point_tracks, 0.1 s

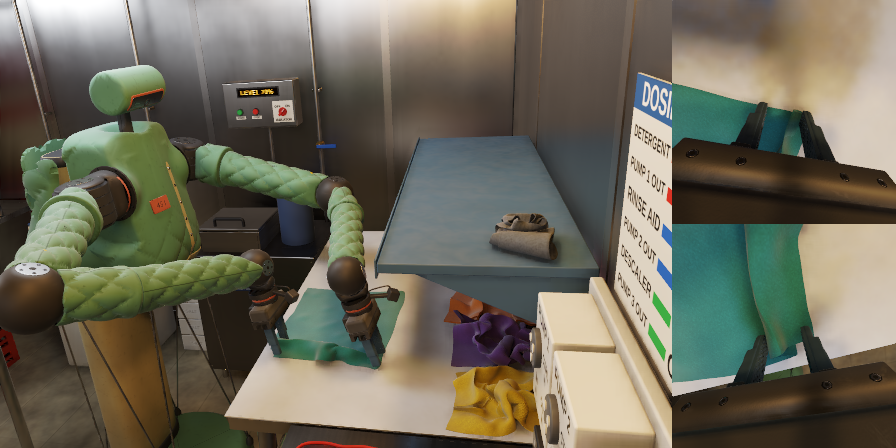R -137 295 1352, 26 92 28, -28 35 -89, 42. L 97 304 1274, 35 90 25, -28 36 -89, 41. Base. Camera 1646, -8 -94 -34
0: (265.0, 299.7, 1.318)
1: (284.0, 335.9, 1.380)
2: (274.7, 349.6, 1.325)
10: (359.0, 309.1, 1.244)
11: (373.9, 361.2, 1.246)
12: (379.5, 346.2, 1.301)
base: (0.000, 0.000, 0.000)

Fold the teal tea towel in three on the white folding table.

0: (264.9, 300.9, 1.316)
1: (283.8, 337.1, 1.377)
2: (274.5, 351.0, 1.322)
10: (358.4, 310.6, 1.242)
11: (373.3, 362.8, 1.244)
12: (379.0, 347.7, 1.299)
